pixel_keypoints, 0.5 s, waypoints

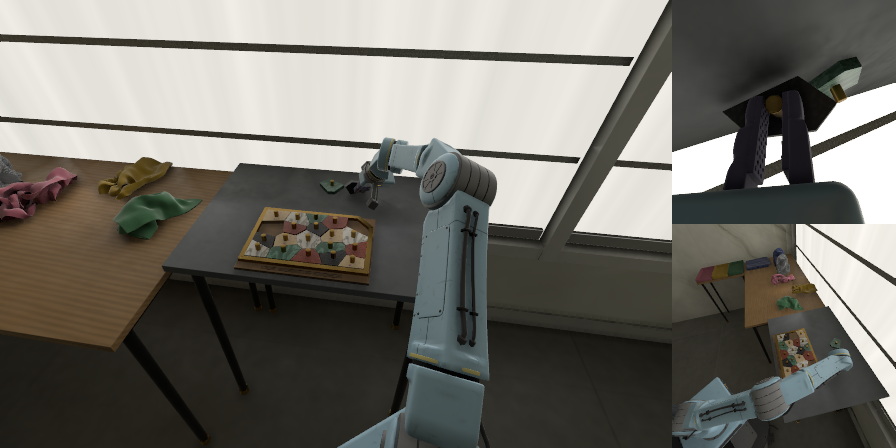R 70 -108 1014, -40 36 84, -90 1 -43, 12. Base. Head -27 40. Camera 1445, 0 -77 -64

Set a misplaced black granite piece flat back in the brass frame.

R534386441524437428516434438 B500500500
